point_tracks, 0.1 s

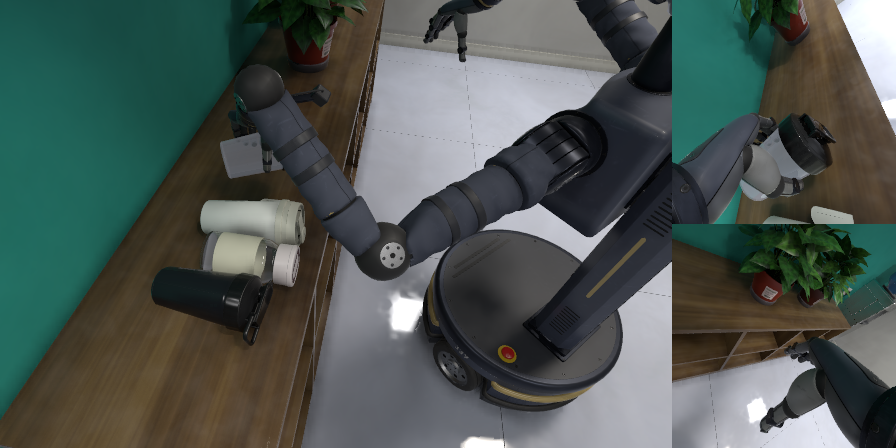R 270 -437 994, -5 66 75, -58 -63 52, 96, tips 15 -12 123, 21 106 124, 4 106 125, -13 107 122, -28 104 102. L -146 -142 801, -9 67 73, 29 72 -63, 68, tips 16 -6 124, 21 -89 126, 4 -89 125, -12 -90 121, -27 -87 110. Camera 1247, 5 -66 -75
0: (457.5, -6.6, 0.905)
1: (461.5, 55.9, 0.964)
2: (427.6, 37.2, 1.024)
3: (0.015, -0.012, 0.123)
4: (0.021, 0.106, 0.124)
5: (0.004, 0.106, 0.125)
6: (-0.013, 0.107, 0.122)
7: (-0.028, 0.104, 0.102)
10: (258.8, 97.6, 0.713)
11: (265.7, 166.0, 0.773)
12: (258.0, 138.9, 0.829)
13: (0.016, -0.006, 0.124)
14: (0.021, -0.089, 0.126)
15: (0.004, -0.089, 0.125)
16: (-0.012, -0.090, 0.121)
17: (-0.027, -0.087, 0.110)

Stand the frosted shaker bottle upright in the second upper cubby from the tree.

0: (457.7, -6.7, 0.904)
1: (461.5, 55.9, 0.964)
2: (427.7, 37.1, 1.024)
10: (258.8, 97.7, 0.712)
11: (265.0, 163.4, 0.778)
12: (258.6, 140.9, 0.824)
13: (0.015, -0.039, 0.120)
14: (0.021, -0.070, 0.124)
15: (0.004, -0.079, 0.124)
16: (-0.013, -0.085, 0.121)
17: (-0.027, -0.088, 0.110)
